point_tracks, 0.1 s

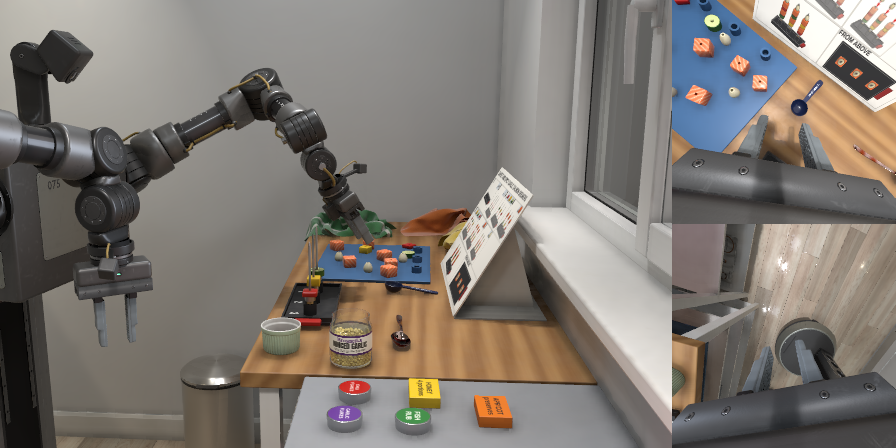R -346 176 1125, 0 98 21, -89 10 -44, 32. L 63 27 1659, 49 79 36, 36 20 -91, 44. Base. Camera 511, 0 -98 -21
0: (111.1, 261.3, 1.100)
1: (133.1, 331.9, 1.137)
2: (99.2, 337.4, 1.113)
10: (336.8, 193.0, 1.616)
11: (367.7, 237.4, 1.630)
12: (356.9, 231.7, 1.688)
base: (0.000, 0.000, 0.000)

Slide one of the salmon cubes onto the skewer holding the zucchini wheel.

0: (110.7, 261.4, 1.099)
1: (132.7, 332.0, 1.136)
2: (98.8, 337.5, 1.113)
10: (349.3, 199.0, 1.658)
11: (379.5, 241.3, 1.679)
12: (366.4, 235.7, 1.735)
